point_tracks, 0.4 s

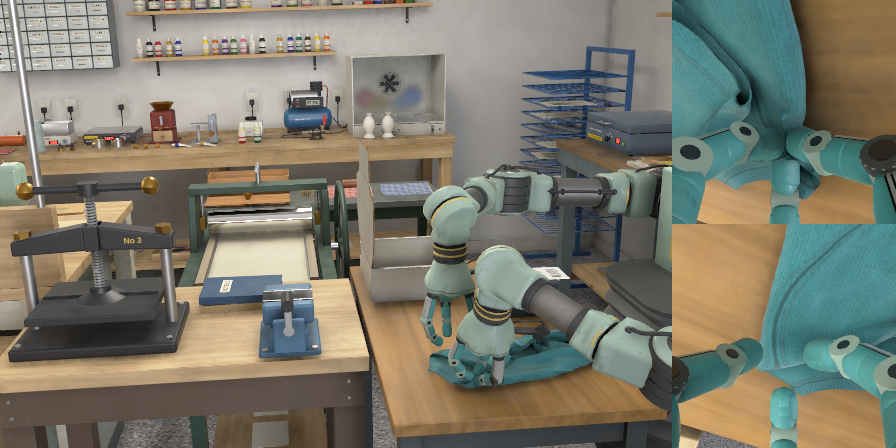R 209 207 1356, 3 96 27, -1 27 -96, 30, tips 0 -23 147, 19 11 146, -20 11 147. L 243 264 1271, -5 80 60, 48 55 -68, 2, tips 0 10 143, 7 -4 142, -8 -4 143. Base. Camera 622, -3 -96 -27
0: (448.5, 273.5, 1.324)
1: (446.2, 328.9, 1.380)
2: (449.8, 340.2, 1.333)
3: (0.000, -0.023, 0.147)
4: (0.019, 0.011, 0.146)
5: (-0.020, 0.011, 0.147)
10: (487.0, 325.6, 1.199)
11: (478.6, 379.3, 1.263)
12: (470.8, 370.5, 1.279)
13: (0.000, 0.010, 0.143)
14: (0.007, -0.004, 0.142)
15: (-0.008, -0.004, 0.143)
base: (0.000, 0.000, 0.000)

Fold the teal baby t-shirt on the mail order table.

0: (449.0, 285.7, 1.323)
1: (446.6, 340.9, 1.379)
2: (450.2, 352.5, 1.331)
4: (0.020, 0.011, 0.146)
5: (-0.020, 0.012, 0.147)
10: (486.9, 325.7, 1.199)
11: (481.3, 382.4, 1.258)
12: (468.1, 367.5, 1.284)
13: (0.000, -0.010, 0.130)
14: (-0.017, 0.010, 0.122)
15: (0.018, 0.010, 0.121)
